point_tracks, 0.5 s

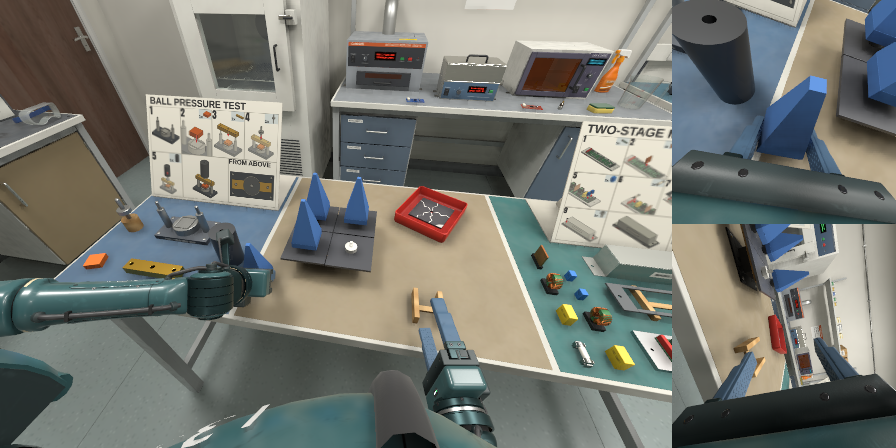R 161 164 452, 0 -64 77, 1 -77 -64, 80. L -178 114 608, 4 5 100, 100 4 -4, 55. Base. Camera 514, 0 -74 -67
0: (455.5, 402.9, 0.360)
1: (424.3, 335.6, 0.484)
2: (438.5, 303.3, 0.420)
10: (234.5, 282.3, 0.488)
11: (272.8, 274.2, 0.607)
12: (240.1, 272.7, 0.610)
base: (0.000, 0.000, 0.000)

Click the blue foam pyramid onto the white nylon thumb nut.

0: (455.6, 403.0, 0.360)
1: (424.3, 335.6, 0.484)
2: (438.5, 303.3, 0.420)
10: (230.4, 274.9, 0.449)
11: (271.8, 267.8, 0.567)
12: (239.7, 265.7, 0.571)
